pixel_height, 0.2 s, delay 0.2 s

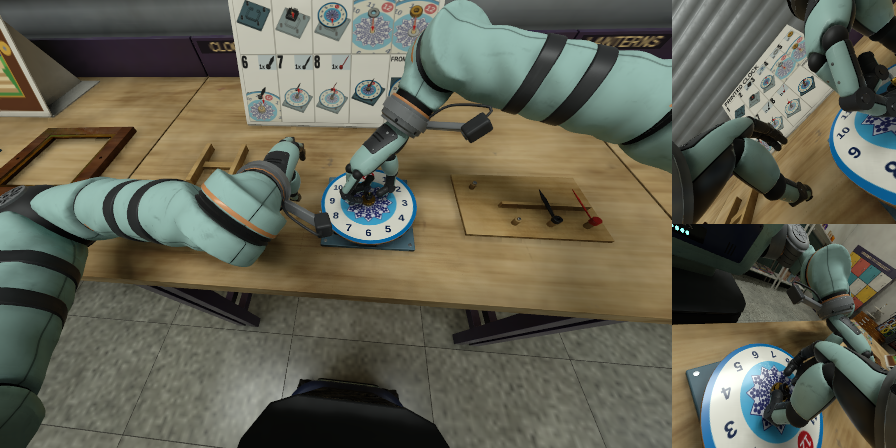R 42 287 229, 3 99 -15, -93 -2 -36, 13, tips 14 21 91, 14 58 91, 5 36 62. L -77 282 282, 3 89 45, -5 45 -89, 60, tips 13 -3 104, 18 -75 105, 4 -75 105. Base. Camera 327, -3 84 54, 100 4 0

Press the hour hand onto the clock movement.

R369198041502513499501t500500500i500500500m500500500 L297175045500500500501t500500500i501500500m500501500 B500500500
